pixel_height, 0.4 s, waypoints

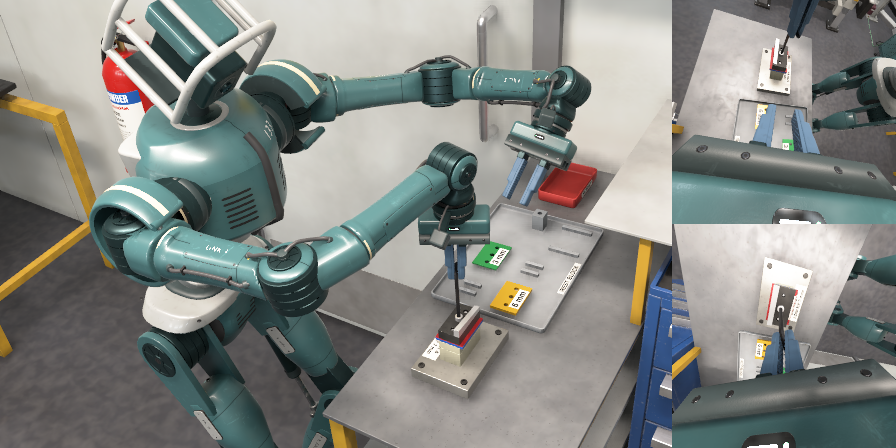R 86 926 1066, 0 100 0, -99 0 13, 5. L 212 895 1216, -51 70 -50, -76 -10 64, 24. Base. Camera 1117, -7 60 80, 99 12 0

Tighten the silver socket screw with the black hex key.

R463274190499611500495 L516194221 B500500500
